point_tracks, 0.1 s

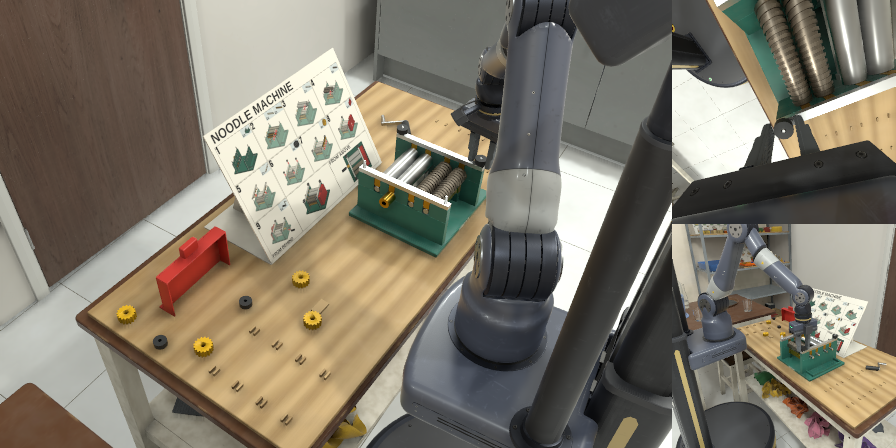R 310 -139 1441, -1 73 69, -75 -46 48, 32. Base. Camera 1791, 1 -73 -69
0: (489.6, 110.6, 1.358)
1: (490.5, 163.0, 1.428)
2: (470.0, 152.9, 1.453)
base: (0.000, 0.000, 0.000)

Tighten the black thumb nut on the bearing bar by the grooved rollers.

0: (489.2, 110.9, 1.358)
1: (484.0, 160.0, 1.436)
2: (475.7, 156.4, 1.445)
